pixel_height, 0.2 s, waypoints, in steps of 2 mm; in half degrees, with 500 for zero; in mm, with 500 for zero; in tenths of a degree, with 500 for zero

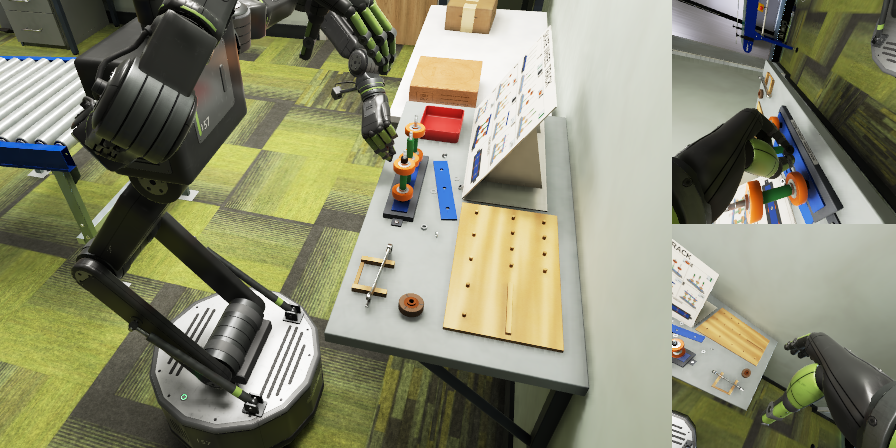R 3 317 708, 0 100 0, 96 0 -27, 96, tips 15 -12 123, 21 106 124, 4 106 125, -13 107 122, -28 104 102. L 107 731 1072, 52 83 -19, 35 0 94, 3, tips 15 -34 124, 16 -60 126, 7 -44 66, -10 -42 59, -22 -41 53. Base. Camera 1599, -2 67 75, 100 3 0

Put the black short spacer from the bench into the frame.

R345055641500500500500 L391125471502453541497t502492498i501508497m500500500r501500500l501500500 B500500500
